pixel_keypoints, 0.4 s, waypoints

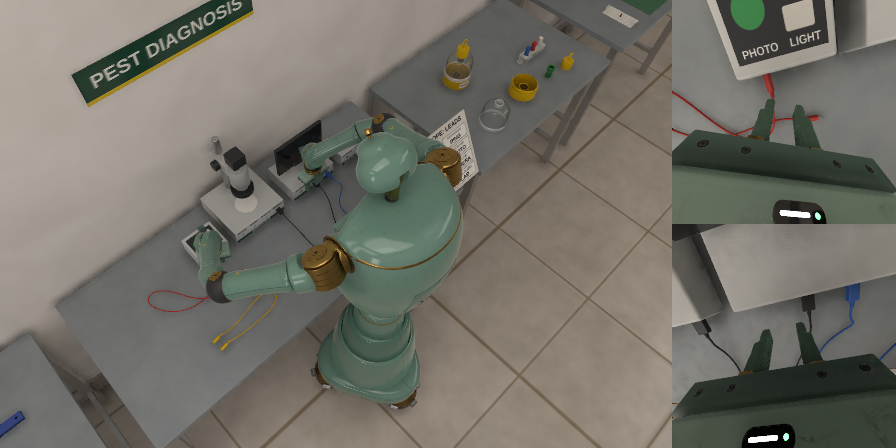R -96 -155 2153, -7 45 89, 73 -58 35, 34. L -433 134 1989, -6 34 94, 96 -23 15, 27. Base. Camera 1854, 0 -52 -85

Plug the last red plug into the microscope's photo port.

R476416500470446500480435500 L382544503398561499383555506 B500500500
